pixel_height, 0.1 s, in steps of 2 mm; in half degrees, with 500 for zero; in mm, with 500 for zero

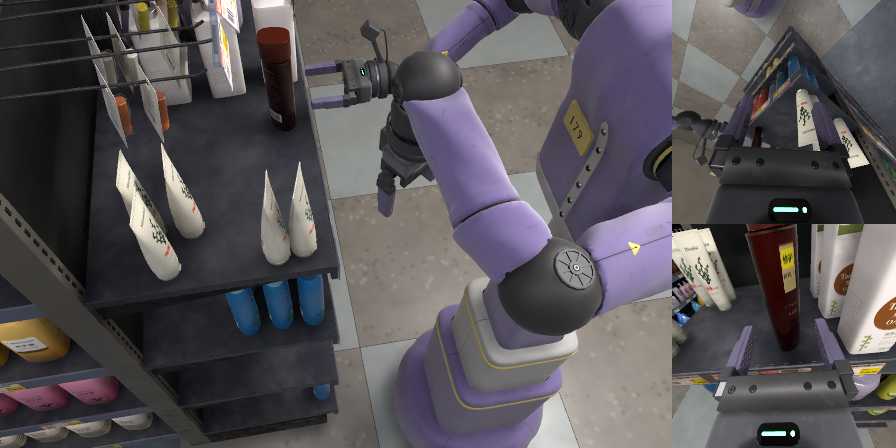R -38 726 718, -99 1 -16, -16 0 99, 68. L 87 589 410, 0 100 0, -73 0 -68, 68. Camera 1863, 0 85 52, 100 0 0

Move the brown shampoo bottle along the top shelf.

R332081571500500501500 L407188637
